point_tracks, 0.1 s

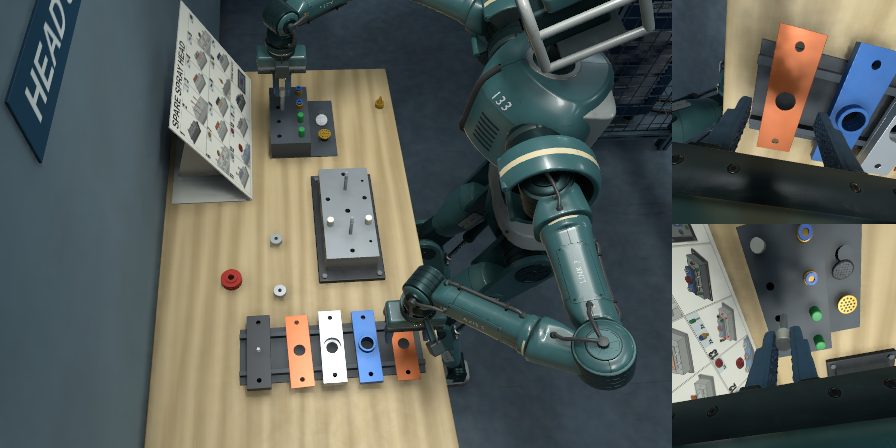R -131 -326 1452, -6 56 83, 99 -4 10, 14. L 145 227 1210, -5 56 83, -99 5 -9, 66. Base. Camera 1179, 5 -56 -83
0: (280.2, 50.1, 1.353)
1: (274.1, 89.6, 1.451)
2: (288.2, 89.3, 1.454)
10: (415.6, 308.7, 1.111)
11: (385.2, 335.9, 1.206)
12: (427.1, 333.3, 1.214)
base: (0.000, 0.000, 0.000)

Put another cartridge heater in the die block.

0: (290.3, 66.5, 1.317)
1: (286.6, 105.8, 1.415)
2: (295.1, 105.6, 1.417)
10: (415.7, 308.8, 1.111)
11: (385.2, 336.0, 1.206)
12: (427.1, 333.3, 1.214)
